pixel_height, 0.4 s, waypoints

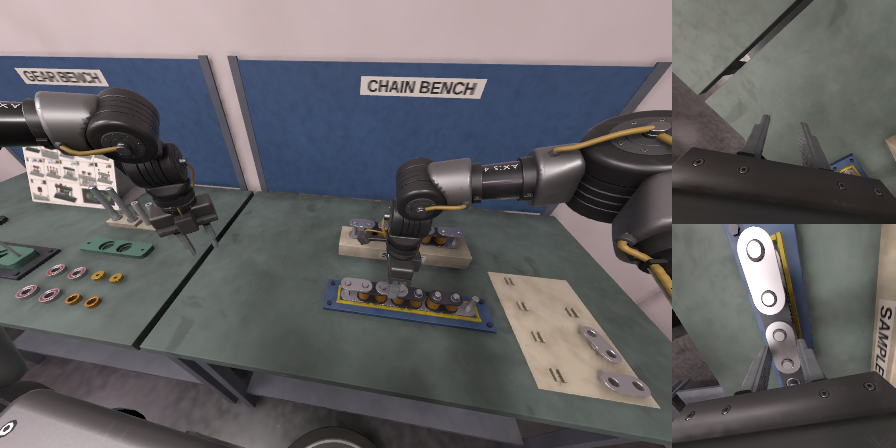R 141 486 321, 0 100 -8, 16 8 98, 36. L -318 391 371, 0 100 0, 86 0 52, 39. Base. Camera 563, 0 66 75, 100 0 0

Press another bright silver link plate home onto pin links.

R391287069499501499465 L202245171 B500500500
